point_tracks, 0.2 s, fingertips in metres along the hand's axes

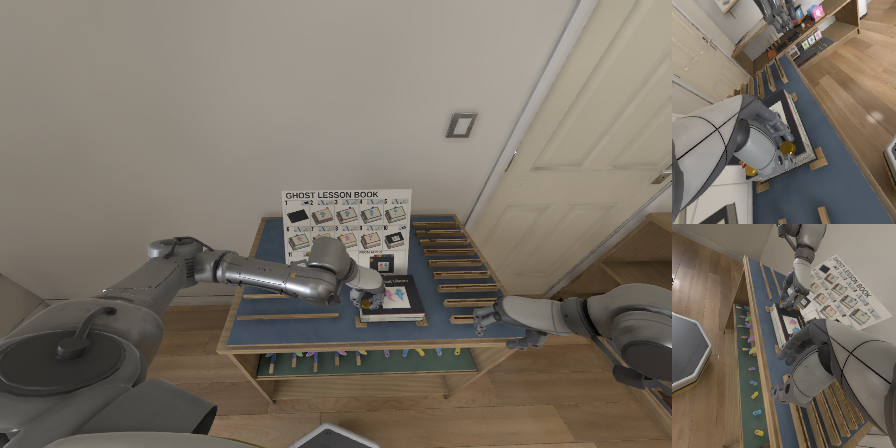R 363 255 504, 0 75 67, -82 -38 43, 41, tips 14 22 134, 26 79 135, 7 79 135, -11 44 71. L 87 227 642, -1 74 67, -99 8 -11, 17, tips 16 -32 134, 26 -65 135, 7 -66 134, -11 -46 60. Base. Head 18 41. Camera 1465, 0 -75 -66
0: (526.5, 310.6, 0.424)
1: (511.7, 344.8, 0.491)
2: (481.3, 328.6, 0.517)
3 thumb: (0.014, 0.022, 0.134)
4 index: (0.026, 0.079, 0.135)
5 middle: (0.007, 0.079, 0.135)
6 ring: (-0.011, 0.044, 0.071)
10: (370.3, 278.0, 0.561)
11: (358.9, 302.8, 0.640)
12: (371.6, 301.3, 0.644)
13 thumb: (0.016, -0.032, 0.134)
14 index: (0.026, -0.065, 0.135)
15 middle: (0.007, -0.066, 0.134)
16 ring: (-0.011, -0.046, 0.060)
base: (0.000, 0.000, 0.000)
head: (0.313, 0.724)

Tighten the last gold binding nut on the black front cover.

0: (526.6, 310.7, 0.424)
1: (511.7, 344.9, 0.491)
2: (481.4, 328.7, 0.517)
10: (369.3, 277.1, 0.563)
11: (361.0, 300.8, 0.645)
12: (368.7, 302.9, 0.640)
13 thumb: (0.017, -0.048, 0.130)
14 index: (0.024, -0.058, 0.132)
15 middle: (0.007, -0.059, 0.132)
head: (0.312, 0.724)
